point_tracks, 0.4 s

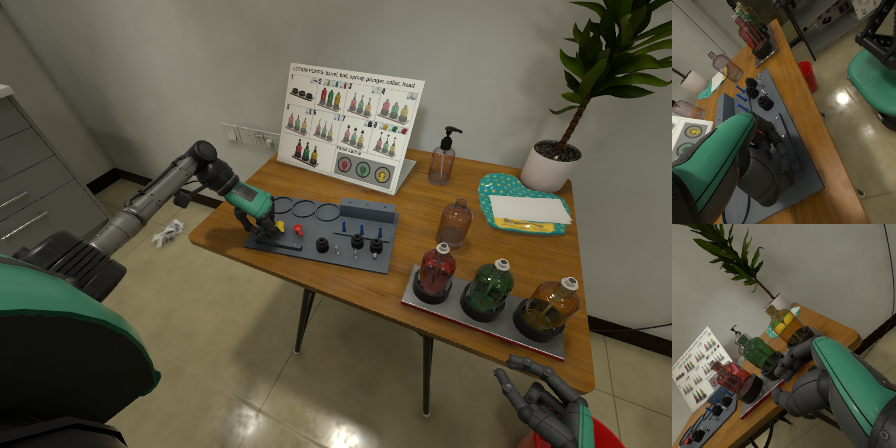R 262 221 446, -50 -48 72, 86 -40 33, 15, tips 15 32 124, 23 61 125, 6 62 125, -10 40 66, -22 39 60. L -179 26 724, 6 70 71, -96 -15 23, 0, tips 17 -37 106, 20 -52 107, 6 -44 65, -10 -42 57, -22 -41 52. Base. Head 27 39. Camera 1303, -5 -71 -71
0: (601.1, 453.2, 0.359)
1: (501.8, 376.6, 0.440)
2: (517.2, 363.6, 0.452)
3: (0.015, 0.032, 0.124)
4: (0.023, 0.061, 0.125)
5: (0.006, 0.062, 0.125)
6: (-0.010, 0.040, 0.066)
7: (-0.022, 0.039, 0.060)
10: (248.4, 196.1, 0.639)
11: (257.7, 233.2, 0.726)
12: (265.1, 234.5, 0.721)
13: (0.017, -0.037, 0.106)
14: (0.020, -0.052, 0.107)
15: (0.006, -0.044, 0.065)
16: (-0.010, -0.042, 0.057)
17: (-0.022, -0.041, 0.052)
base: (0.000, 0.000, 0.000)
head: (0.470, 0.679)

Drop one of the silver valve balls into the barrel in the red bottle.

0: (601.1, 453.3, 0.359)
1: (501.7, 376.8, 0.440)
2: (517.2, 363.7, 0.451)
3: (0.015, 0.031, 0.124)
6: (-0.010, 0.041, 0.066)
7: (-0.021, 0.039, 0.060)
10: (266.0, 191.8, 0.605)
11: (273.6, 231.2, 0.693)
12: (281.5, 232.6, 0.688)
13: (0.018, -0.040, 0.105)
14: (0.020, -0.049, 0.105)
16: (-0.010, -0.041, 0.058)
17: (-0.021, -0.040, 0.053)
